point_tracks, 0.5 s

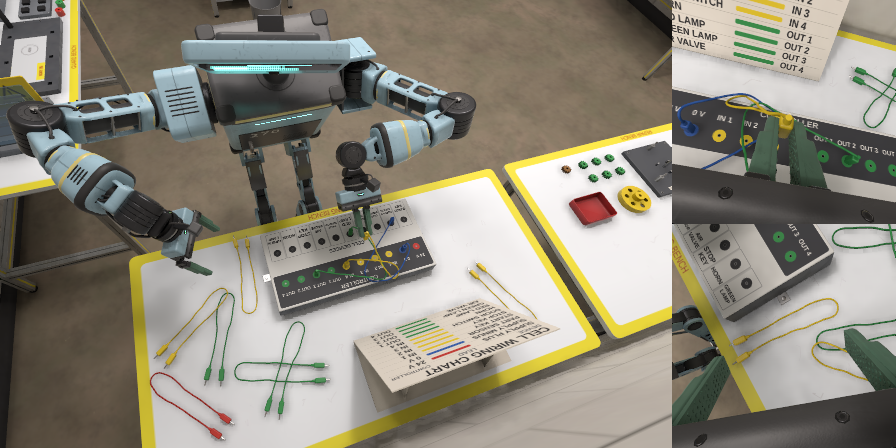R -318 64 896, 41 42 81, 0 89 -46, 110. L 79 20 959, 20 95 25, -95 25 -20, 12. Base. Camera 1056, 7 -46 -88
0: (172.1, 229.1, 0.799)
1: (213.3, 225.6, 0.926)
2: (204.8, 272.9, 0.866)
10: (356.0, 187.4, 0.930)
11: (358.7, 232.0, 0.956)
12: (369.6, 229.0, 0.963)
base: (0.000, 0.000, 0.000)

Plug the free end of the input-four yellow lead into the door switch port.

0: (172.5, 228.6, 0.799)
1: (213.6, 225.2, 0.926)
2: (205.1, 272.5, 0.866)
10: (356.3, 187.2, 0.930)
11: (361.0, 231.2, 0.957)
12: (367.8, 229.3, 0.961)
base: (-0.054, 0.070, -0.001)
